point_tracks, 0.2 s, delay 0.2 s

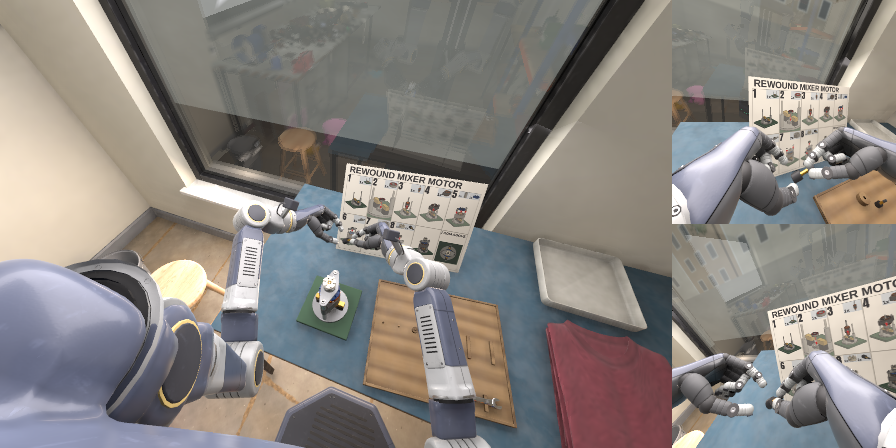R 54 41 698, -77 14 62, 35 -73 59, 0, tips 15 37 124, 16 54 126, 6 44 67, -10 41 59, -21 40 54. L 3 27 706, 72 61 33, -34 72 -61, 17, tips 15 -24 124, 15 -69 126, 6 -44 74, -10 -40 66, -21 -39 60. Base. Camera 764, 0 -63 -77
0: (394.6, 232.7, 0.623)
1: (353.5, 240.6, 0.692)
2: (355.7, 235.0, 0.704)
3: (0.015, 0.037, 0.124)
4: (0.016, 0.054, 0.126)
5: (0.006, 0.044, 0.067)
6: (-0.010, 0.041, 0.059)
7: (-0.021, 0.040, 0.054)
10: (303.1, 205.4, 0.667)
11: (333.7, 237.9, 0.695)
12: (338.2, 227.9, 0.717)
13: (0.015, -0.024, 0.124)
14: (0.015, -0.069, 0.126)
15: (0.006, -0.044, 0.074)
16: (-0.010, -0.040, 0.066)
17: (-0.021, -0.039, 0.060)
base: (0.000, 0.000, 0.000)

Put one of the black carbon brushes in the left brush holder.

0: (394.8, 232.8, 0.622)
1: (353.6, 240.6, 0.692)
2: (355.9, 235.1, 0.703)
3: (0.017, 0.043, 0.123)
4: (0.017, 0.048, 0.124)
5: (0.006, 0.044, 0.068)
6: (-0.010, 0.042, 0.059)
7: (-0.021, 0.040, 0.053)
10: (311.2, 212.5, 0.677)
11: (341.2, 244.0, 0.705)
12: (345.2, 234.1, 0.728)
13: (0.015, -0.025, 0.124)
15: (0.006, -0.044, 0.075)
16: (-0.011, -0.040, 0.066)
